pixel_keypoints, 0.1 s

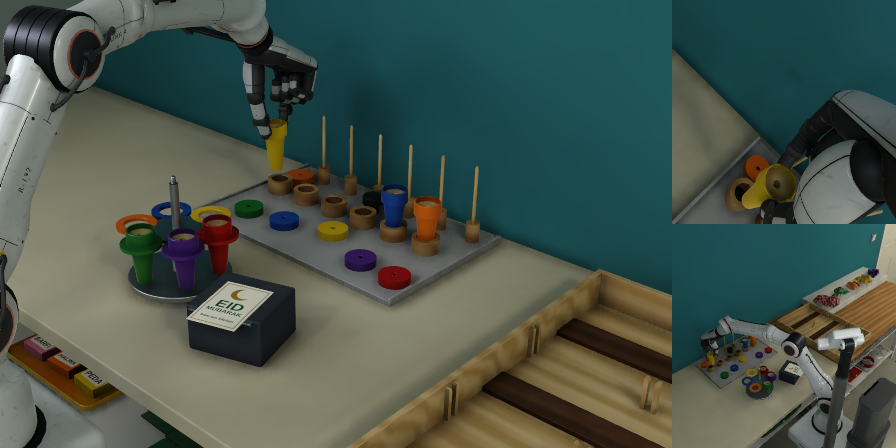R -114 -188 1790, 2 88 47, 49 -42 77, 23, tips 21 37 176, 22 97 177, 9 64 89, -15 61 79, -31 60 72. Base. Camera 779, 0 -90 -44

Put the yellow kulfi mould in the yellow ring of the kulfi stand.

R427254474426353478433345472t502515496i502486496m500500500r500500500l501500500 B500500500
